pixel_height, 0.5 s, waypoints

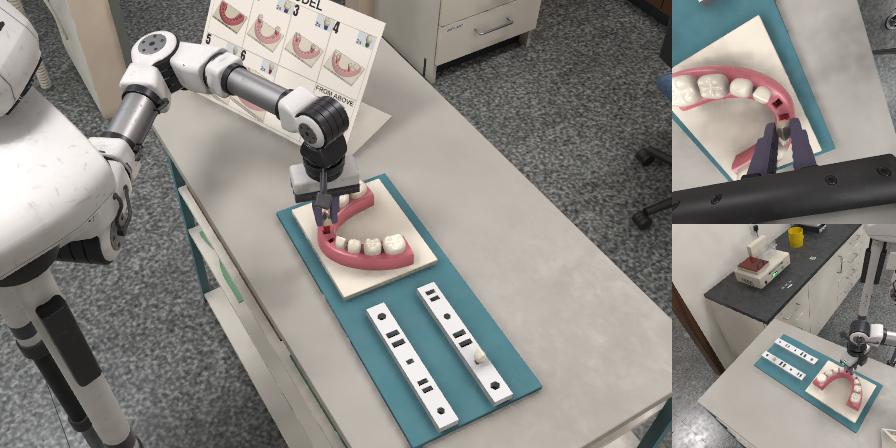R -31 1025 905, 0 100 0, -98 0 -22, 16. Base. Camera 1121, -1 76 65, 100 1 0

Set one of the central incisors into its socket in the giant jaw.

R326221082500500500498 B500500500
